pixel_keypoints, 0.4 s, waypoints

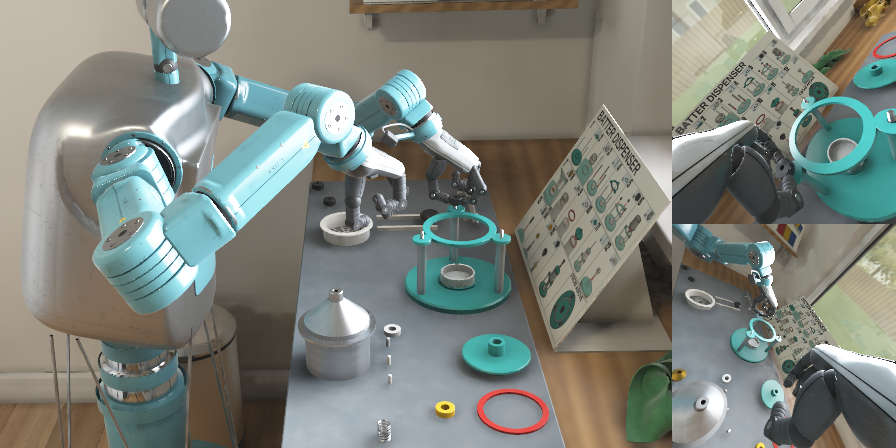R 57 1 1321, 3 89 45, 78 -30 55, 13, tips 17 27 106, 17 67 108, 6 43 74. L 215 -35 1696, 4 90 44, -96 -10 27, 9, tips 18 -29 106, 18 -63 108, 6 -44 63. Base. Camera 865, -3 -89 -45

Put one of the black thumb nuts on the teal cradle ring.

R538381500531504501547495499t500500500i500500500m500500500 L618380501612472500623474501t499499498i501508496m500500500 B500500500
